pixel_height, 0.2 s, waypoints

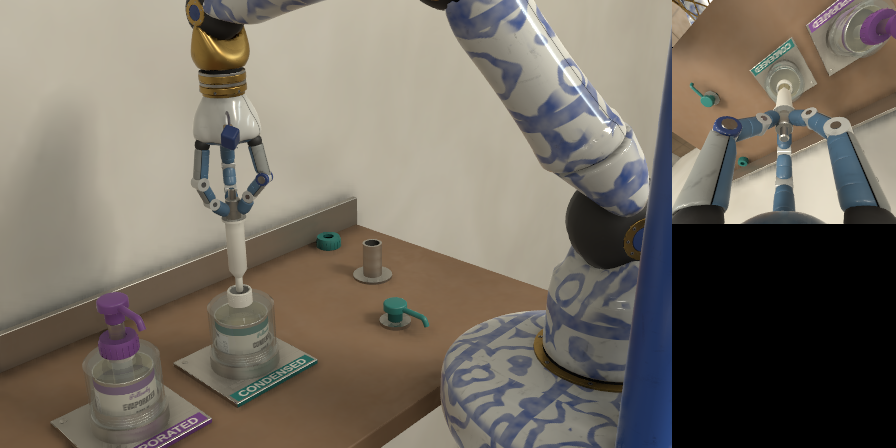R -148 362 963, 0 100 -1, -94 0 33, 13, tips 0 -14 145, 13 7 145, -12 8 145. Base. Camera 615, -1 38 92, 100 3 0

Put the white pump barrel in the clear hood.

R233219229500500500504t500523486i470482475m530482476
